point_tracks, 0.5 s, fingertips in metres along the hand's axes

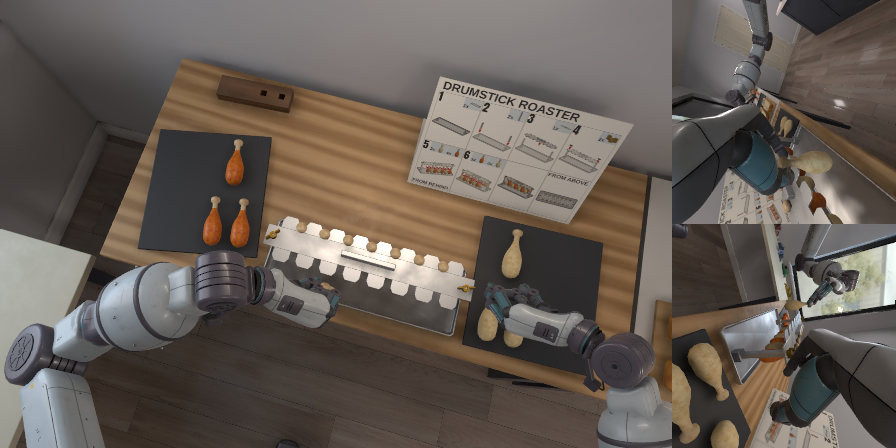R 365 140 1050, -6 -48 87, -99 -5 -10, 31, tips 22 23 153, 21 94 154, 8 54 92. L -24 130 991, 34 -19 92, -83 -52 20, 7, tips 21 -38 153, 24 -77 155, 9 -55 79. Base. Camera 1216, 0 -28 -96
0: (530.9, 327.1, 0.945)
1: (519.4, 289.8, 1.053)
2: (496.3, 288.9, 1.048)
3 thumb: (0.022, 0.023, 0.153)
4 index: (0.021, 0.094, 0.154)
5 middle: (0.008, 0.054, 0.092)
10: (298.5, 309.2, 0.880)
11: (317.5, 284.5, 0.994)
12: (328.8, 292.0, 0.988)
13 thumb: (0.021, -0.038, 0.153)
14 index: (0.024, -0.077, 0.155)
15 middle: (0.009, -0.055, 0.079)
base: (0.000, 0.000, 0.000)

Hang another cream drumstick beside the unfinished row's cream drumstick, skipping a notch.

0: (538.7, 281.1, 0.982)
1: (530.2, 268.8, 1.101)
2: (507.0, 264.4, 1.101)
3 thumb: (0.022, 0.022, 0.153)
4 index: (0.022, 0.094, 0.155)
5 middle: (0.009, 0.054, 0.093)
10: (257.5, 301.6, 0.930)
11: (280.4, 276.5, 1.041)
12: (288.2, 281.8, 1.038)
13 thumb: (0.022, -0.049, 0.151)
14 index: (0.025, -0.067, 0.152)
